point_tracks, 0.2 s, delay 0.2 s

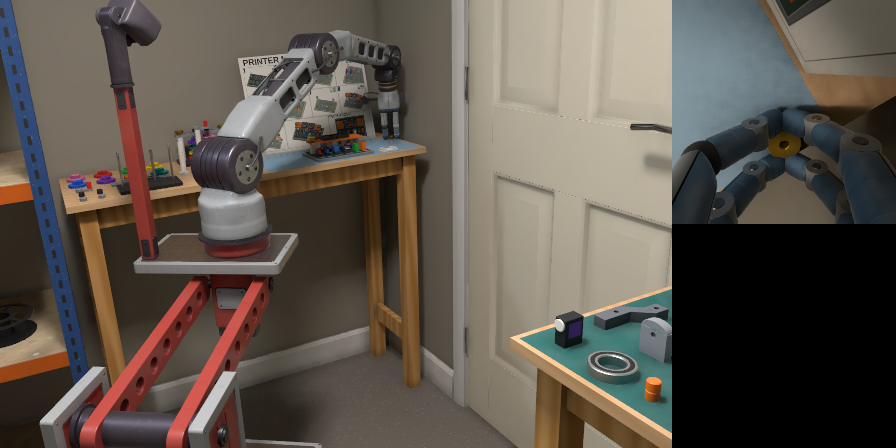R 181 -294 2118, 11 90 43, 8 -44 90, 0, tips 19 -6 146, 18 5 147, -18 6 146, -18 -5 147. Base. Camera 1272, -6 -95 -32
0: (387.6, 97.6, 2.066)
1: (390.3, 134.4, 2.109)
2: (390.3, 132.5, 2.127)
3: (0.019, -0.006, 0.146)
4: (0.018, 0.005, 0.147)
5: (-0.018, 0.006, 0.146)
6: (-0.018, -0.005, 0.147)
base: (0.000, 0.000, 0.000)

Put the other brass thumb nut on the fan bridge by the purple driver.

0: (387.5, 94.6, 2.063)
1: (390.1, 131.5, 2.105)
2: (390.1, 129.6, 2.123)
3: (0.018, 0.006, 0.141)
4: (0.018, -0.013, 0.137)
5: (-0.018, -0.011, 0.138)
6: (-0.018, 0.013, 0.138)
